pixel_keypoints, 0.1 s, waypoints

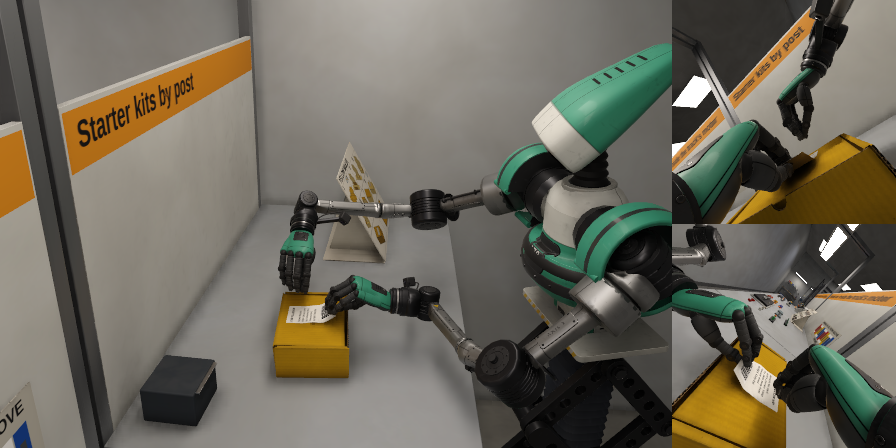R -78 149 1424, -6 100 0, -4 0 -100, 0, tips 15 44 123, 22 51 125, 4 49 124, -12 51 121, -28 53 109. L -11 188 1399, -85 49 21, 53 79 32, 0, tips 15 -41 123, 20 -51 125, 4 -51 125, -12 -47 121, -28 -49 109. Base. Camera 809, 0 -92 -38

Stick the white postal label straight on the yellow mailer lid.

R469530480466606480466607480t502516493i498489495m501496497r500500500 L539584500497624500492615500t504483493i500513494m500506497r500503498l500500500 B500500500
